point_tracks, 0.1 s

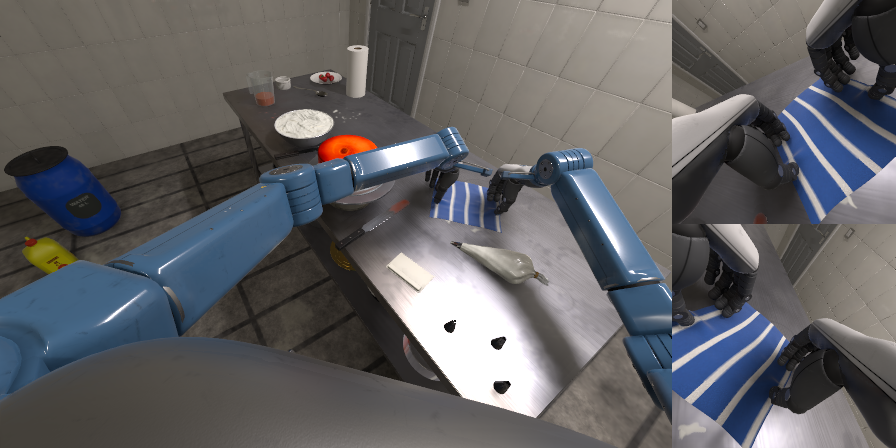R 548 -72 910, 1 66 75, 14 -74 65, 45, tips 21 32 176, 30 98 178, 6 98 178, -18 99 173, -39 102 155. L 373 -110 945, 0 67 75, -47 66 -59, 46, tips 21 -32 176, 29 -100 178, 6 -99 177, -18 -99 173, -39 -102 155. Camera 654, 0 -67 -75
0: (512.1, 174.1, 0.820)
1: (497.4, 208.8, 0.889)
2: (492.5, 195.7, 0.931)
3: (0.021, 0.032, 0.176)
4: (0.030, 0.098, 0.178)
5: (0.006, 0.098, 0.178)
6: (-0.018, 0.099, 0.173)
7: (-0.039, 0.102, 0.155)
10: (450.4, 164.0, 0.856)
11: (437.3, 197.6, 0.926)
12: (441.8, 186.7, 0.965)
13: (0.021, -0.032, 0.176)
14: (0.029, -0.100, 0.178)
15: (0.006, -0.099, 0.177)
16: (-0.018, -0.099, 0.173)
17: (-0.039, -0.102, 0.155)

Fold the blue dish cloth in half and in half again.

0: (511.0, 175.3, 0.823)
1: (496.3, 208.9, 0.895)
2: (492.1, 197.6, 0.932)
3: (0.021, 0.036, 0.176)
4: (0.030, 0.092, 0.178)
5: (0.006, 0.093, 0.178)
6: (-0.018, 0.094, 0.173)
7: (-0.039, 0.097, 0.155)
10: (449.9, 165.2, 0.859)
11: (437.1, 197.9, 0.931)
12: (441.2, 188.0, 0.966)
13: (0.021, -0.035, 0.176)
14: (0.029, -0.096, 0.178)
15: (0.006, -0.095, 0.177)
16: (-0.018, -0.094, 0.173)
17: (-0.039, -0.097, 0.155)
